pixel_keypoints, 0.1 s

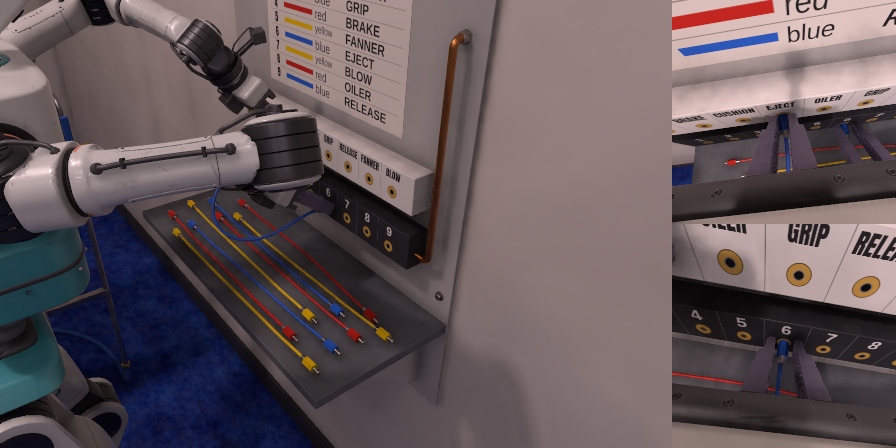R -28 -40 1109, 61 25 75, 63 41 -66, 26. L -102 -183 1133, 49 47 73, 60 42 -68, 14. Camera 687, 1 -85 -53

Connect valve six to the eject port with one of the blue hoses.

R444442499478462499492476499 L413306499455370494441359503
